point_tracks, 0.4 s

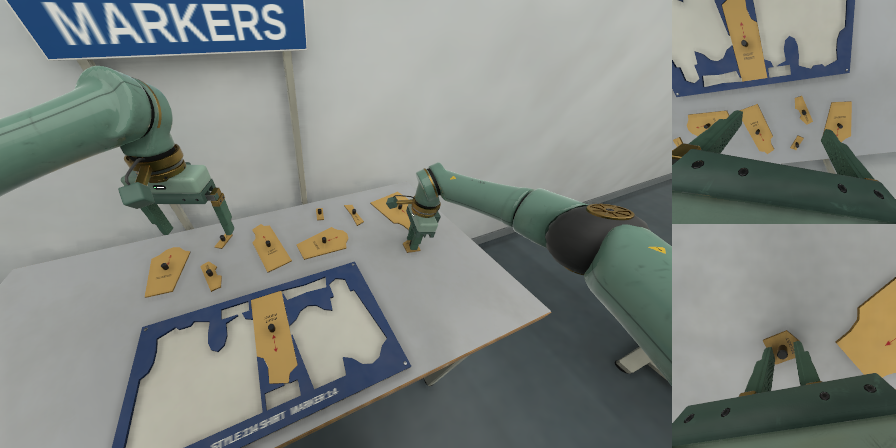R 231 52 676, 0 73 68, 0 -68 73, 28. L -265 6 427, 0 73 68, -100 0 1, 110. Base. Camera 524, 0 -73 -68
0: (422.4, 209.6, 0.595)
1: (413.7, 246.3, 0.659)
2: (409.7, 234.6, 0.694)
10: (163.0, 170.2, 0.345)
11: (162.0, 226.2, 0.427)
12: (230.0, 226.5, 0.427)
base: (0.000, 0.000, 0.000)

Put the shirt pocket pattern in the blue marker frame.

0: (421.9, 210.9, 0.597)
1: (413.3, 247.2, 0.662)
2: (409.3, 235.5, 0.696)
10: (162.8, 170.2, 0.345)
11: (161.9, 226.2, 0.427)
12: (229.9, 226.5, 0.427)
